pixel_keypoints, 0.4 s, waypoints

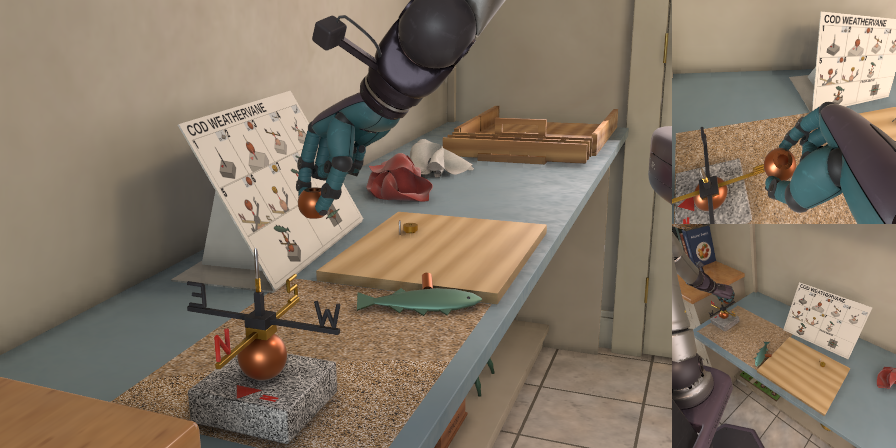R -25 -30 915, -30 95 11, -46 -24 86, 19, tips 15 24 124, 16 69 125, 6 46 63, -10 42 56, -22 41 51. Base. Camera 1257, -3 -96 -28

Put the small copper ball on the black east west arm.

R482321451454483456445476442t502516496i502485496m500500500r500500500l500500500 B500500500
